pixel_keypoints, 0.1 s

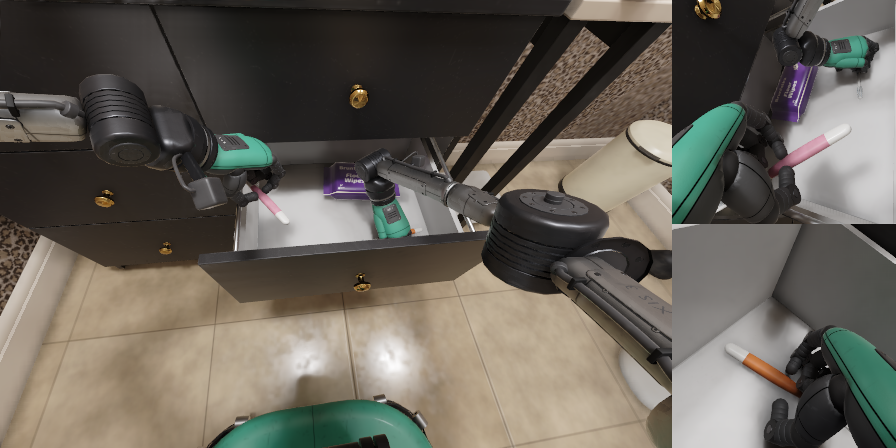R 159 30 683, 13 39 91, 38 83 -41, 16, tips 17 25 106, 17 69 107, 6 44 74, -10 40 66, -21 39 60. L -131 -50 445, -8 49 87, -71 58 -39, 2, tips 18 -34 107, 19 -56 108, 7 -45 63, -10 -43 56, -22 -41 51. Base. Head -8 30. Camera 973, 7 -50 -86

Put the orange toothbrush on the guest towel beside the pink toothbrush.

R562487501556509498560522503t501503500i501496501m500500500r500500500l500500500 L408376500420460503429451498t500495498i501506496m500500500r500500500l500500500
